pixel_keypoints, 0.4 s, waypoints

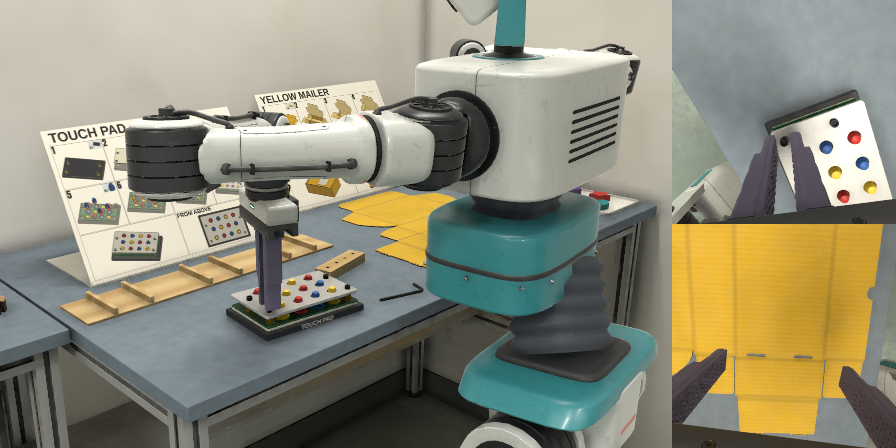R 261 -88 1606, 0 95 30, 61 24 -76, 126. L -102 116 1192, 0 95 30, -43 -27 86, 15. Base. Camera 1354, 0 -95 -30

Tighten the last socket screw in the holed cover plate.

R626350500 L431504501423612493444616510 B500500500
